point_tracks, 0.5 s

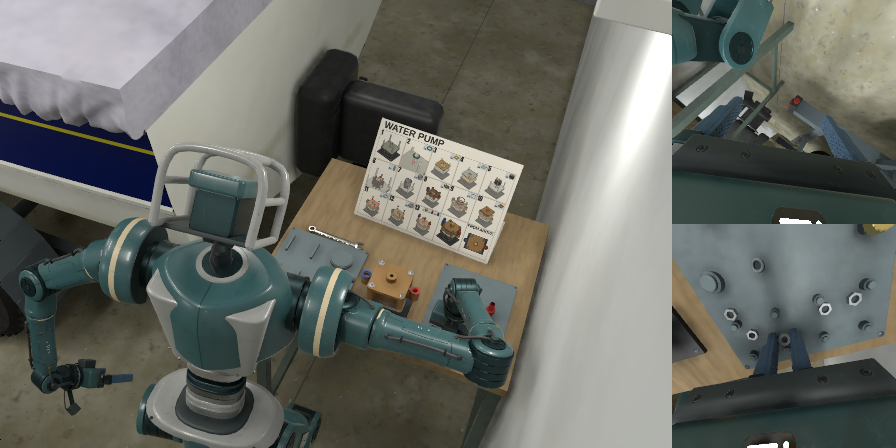R 285 300 1759, -6 69 72, 89 36 -27, 17. L -622 423 1933, 57 13 81, -82 -1 58, 110. Base. Camera 2283, 6 -69 -72
0: (455.5, 312.6, 1.672)
1: (440.1, 337.5, 1.764)
2: (453.6, 343.3, 1.754)
10: (76.1, 375.8, 1.836)
11: (99.2, 370.6, 1.971)
12: (128.4, 377.0, 1.896)
base: (0.000, 0.000, 0.000)

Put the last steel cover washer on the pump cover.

0: (456.6, 310.6, 1.675)
1: (441.6, 335.8, 1.767)
2: (454.0, 341.1, 1.758)
10: (76.1, 375.7, 1.836)
11: (99.2, 370.6, 1.971)
12: (128.4, 377.0, 1.896)
